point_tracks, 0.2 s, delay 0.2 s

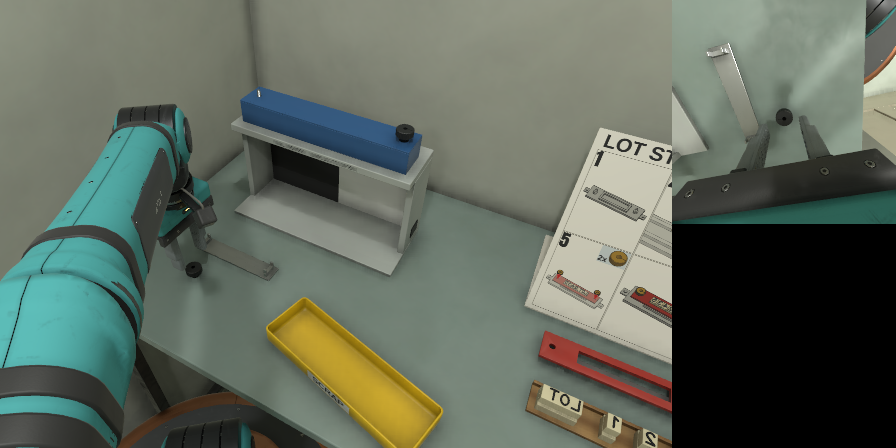R -244 47 764, -1 72 69, -48 61 -64, 42. Camera 627, 2 -72 -69
0: (171.4, 196.4, 0.681)
1: (200.6, 239.6, 0.784)
2: (175.2, 263.6, 0.745)

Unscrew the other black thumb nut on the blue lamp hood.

0: (191.9, 155.2, 0.632)
1: (222.9, 208.5, 0.733)
2: (190.9, 229.0, 0.699)
